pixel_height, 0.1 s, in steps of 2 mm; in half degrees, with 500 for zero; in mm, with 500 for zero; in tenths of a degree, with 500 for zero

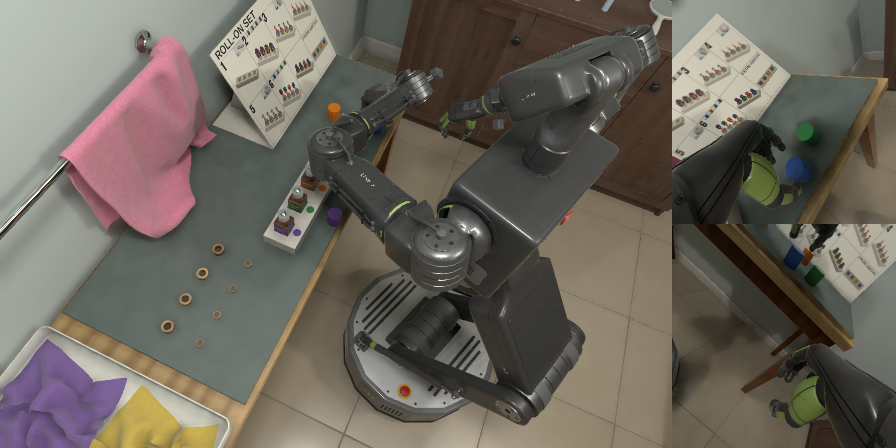R 435 1120 964, 0 100 0, -97 0 25, 33, tips 15 23 124, 23 71 125, 6 71 125, -10 41 66, -21 39 60. L 177 984 905, 0 100 0, 64 0 -77, 34, tips 15 -13 124, 15 -80 125, 6 -43 74, -10 -40 66, -22 -39 60. Base. Camera 1836, 5 87 49, 100 -6 0

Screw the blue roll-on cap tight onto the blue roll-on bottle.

R453134358500500500501t500500500i500500500m500500501r500500500l500499500 L376116422500500500501t500500500i500500500m500500500r500500500l500500500 B500500500
